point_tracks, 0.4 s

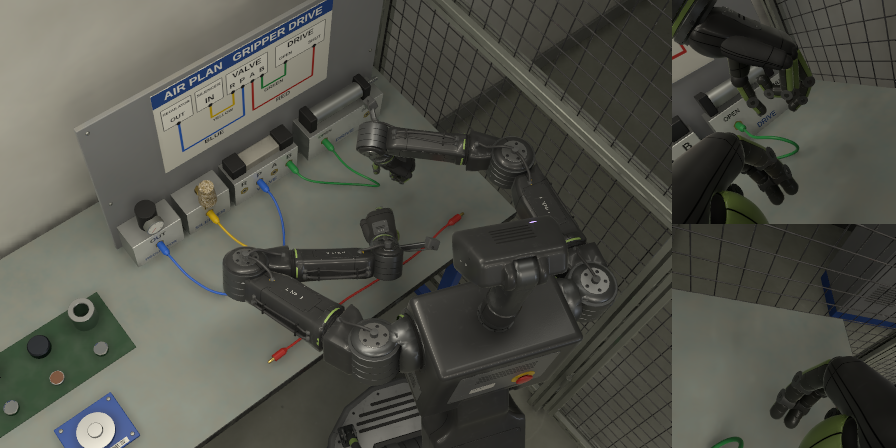R 120 -128 2041, -28 35 89, 95 -2 31, 30, tips 15 24 125, 24 69 125, 6 70 125, -10 40 66, -22 39 59. L 124 18 1995, 14 22 97, 23 94 -24, 30, tips 15 -24 124, 24 -69 125, 6 -69 125, -10 -40 66, -21 -39 60. Base. Camera 1856, 6 -48 -88
0: (403.5, 147.3, 1.934)
1: (375.7, 169.2, 2.033)
2: (395.3, 169.1, 2.049)
3: (0.015, 0.024, 0.125)
4: (0.024, 0.069, 0.125)
5: (0.006, 0.070, 0.125)
6: (-0.010, 0.040, 0.066)
7: (-0.022, 0.039, 0.059)
10: (383.9, 219.5, 1.879)
11: (390.8, 241.0, 1.989)
12: (385.6, 220.8, 2.001)
13: (0.015, -0.024, 0.124)
14: (0.024, -0.069, 0.125)
15: (0.006, -0.069, 0.125)
16: (-0.010, -0.040, 0.066)
17: (-0.021, -0.039, 0.060)
base: (0.000, 0.000, 0.000)

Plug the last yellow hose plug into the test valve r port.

0: (403.5, 147.4, 1.934)
1: (375.7, 169.2, 2.033)
2: (395.3, 169.1, 2.049)
4: (0.024, 0.068, 0.125)
7: (-0.021, 0.039, 0.059)
10: (380.1, 231.8, 1.915)
11: (385.8, 259.8, 2.016)
12: (380.3, 240.8, 2.035)
13: (0.014, -0.024, 0.124)
15: (0.007, -0.070, 0.125)
17: (-0.021, -0.039, 0.059)
